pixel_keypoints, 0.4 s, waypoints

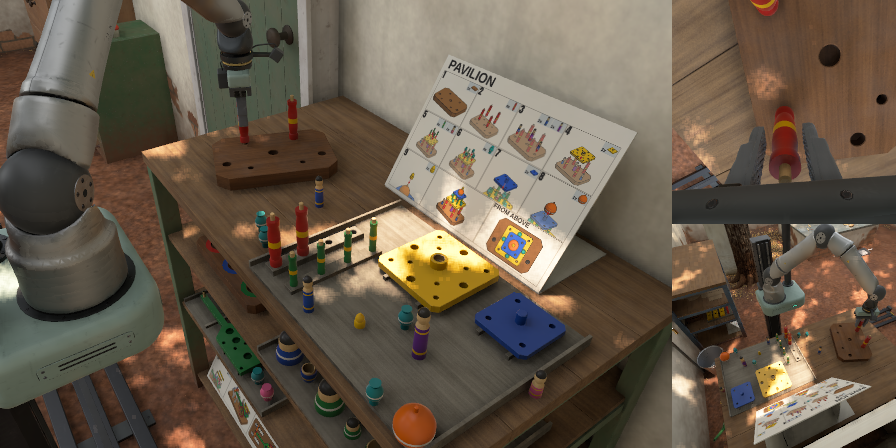R -213 -245 1312, 0 81 59, 18 58 -80, 33. Base. Camera 1533, 0 -81 -59

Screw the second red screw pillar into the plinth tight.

R402265500398335494415344507 B500500500
